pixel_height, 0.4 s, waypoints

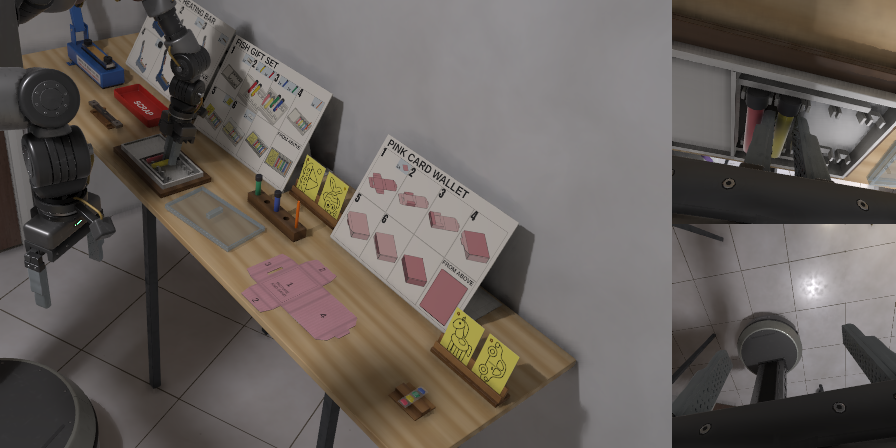R -304 795 877, 0 100 0, -39 0 -92, 110. L -323 1192 1823, -20 96 -17, 64 0 -77, 19. Base. Camera 1226, 7 60 80, 99 -11 0

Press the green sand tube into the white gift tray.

R069274431 L171149066502501496512
